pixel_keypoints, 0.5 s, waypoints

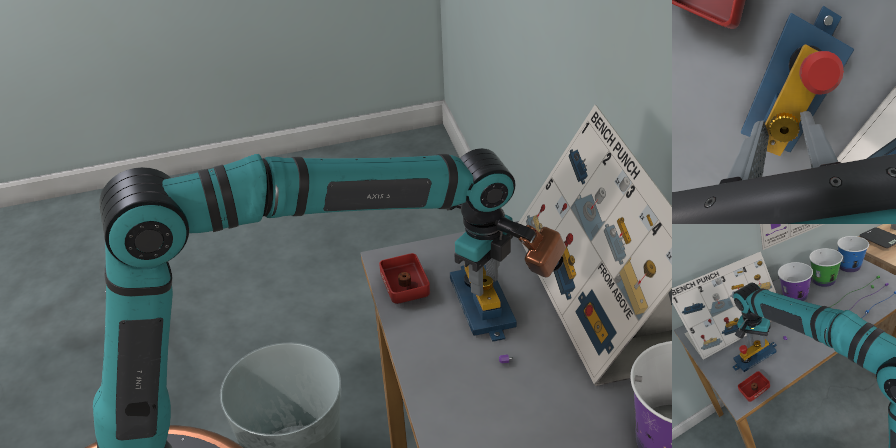R 265 101 1680, 11 77 63, 66 -53 54, 36. Camera 1228, -11 -77 -63

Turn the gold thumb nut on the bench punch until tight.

R646506500656595497637570503
